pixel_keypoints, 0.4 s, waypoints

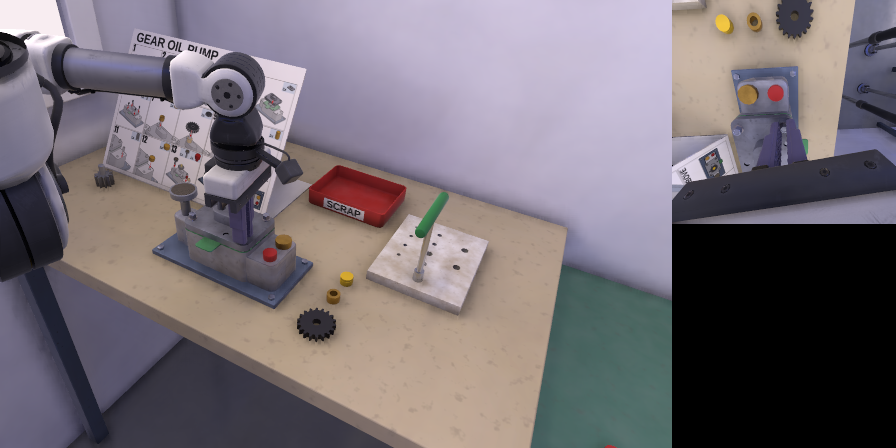R -140 12 685, -7 81 58, -30 54 -79, 9. Base. Camera 517, 7 -81 -58

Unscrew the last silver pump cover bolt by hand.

R403403500403503495410515505 B500500500
